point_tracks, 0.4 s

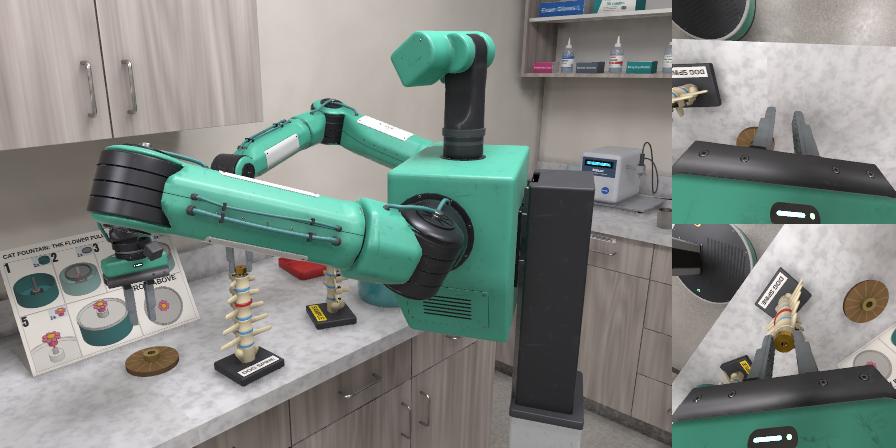R -207 91 1239, 3 96 28, -100 5 -6, 25. L -370 176 1095, 7 98 21, -84 17 -52, 22. Base. Camera 679, -3 -96 -28
0: (235.3, 211.6, 1.206)
1: (250.0, 264.6, 1.241)
2: (229.0, 265.6, 1.238)
10: (132.6, 254.6, 1.070)
11: (130.6, 317.9, 1.084)
12: (152.9, 312.3, 1.106)
base: (0.000, 0.000, 0.000)

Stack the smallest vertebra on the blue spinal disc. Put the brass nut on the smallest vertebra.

0: (235.1, 211.8, 1.205)
1: (248.3, 265.4, 1.237)
2: (230.6, 265.3, 1.240)
10: (132.5, 254.7, 1.070)
11: (130.5, 318.0, 1.084)
12: (152.8, 312.3, 1.106)
